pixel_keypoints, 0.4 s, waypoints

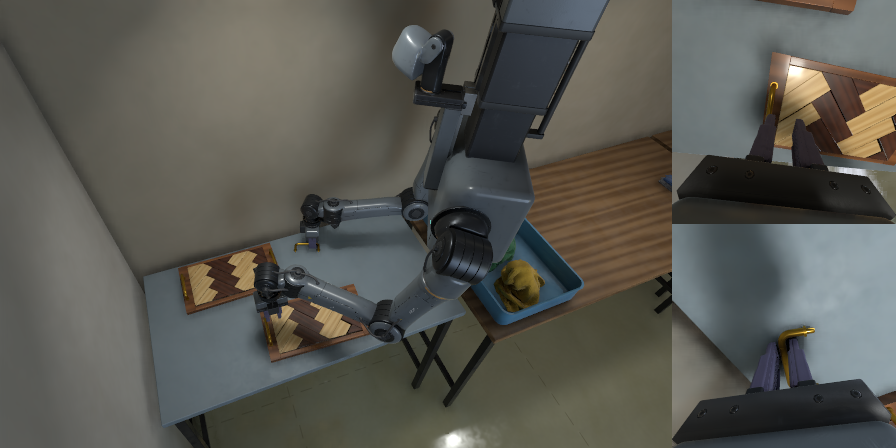R -93 75 1653, -4 66 75, 3 75 -66, 17. L -200 287 1334, -4 66 75, 95 -21 23, 26. Camera 1305, 4 -66 -75

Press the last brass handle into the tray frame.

R475497500476523498476531503 L434603500
